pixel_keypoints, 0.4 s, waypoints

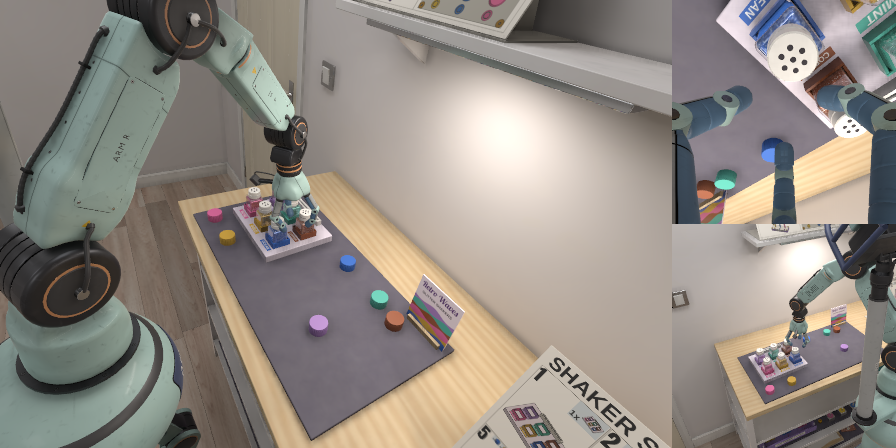R -111 -9 939, -1 78 63, 64 -48 60, 58, tips 0 -36 146, 32 19 147, -32 19 146. Base. Camera 685, 10 -79 -60

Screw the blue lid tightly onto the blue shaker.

R490461506487530499487505508t500500500i500500500m501500500 B500500500
